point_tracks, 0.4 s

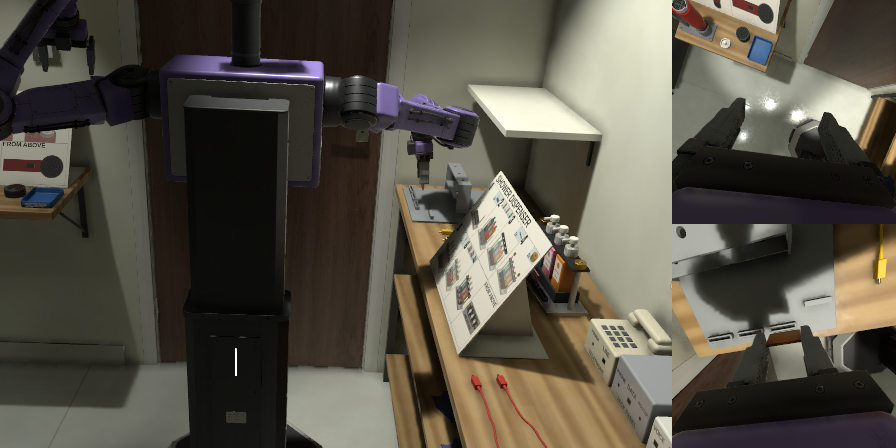R 265 -143 2090, 6 90 42, 1 42 -91, 43. L -649 -383 1671, -20 64 74, 97 2 24, 94. Base. Camera 828, 5 -91 -41
0: (421.9, 138.1, 2.039)
1: (421.0, 172.2, 2.118)
2: (423.5, 179.7, 2.061)
10: (63.0, 22.7, 1.583)
11: (92.5, 66.9, 1.685)
12: (42.5, 63.4, 1.657)
base: (0.000, 0.000, 0.000)

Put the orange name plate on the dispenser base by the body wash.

0: (433.6, 126.5, 1.923)
1: (433.0, 164.1, 1.995)
2: (435.3, 170.2, 1.947)
10: (62.9, 22.8, 1.582)
11: (92.4, 66.9, 1.685)
12: (42.3, 63.4, 1.657)
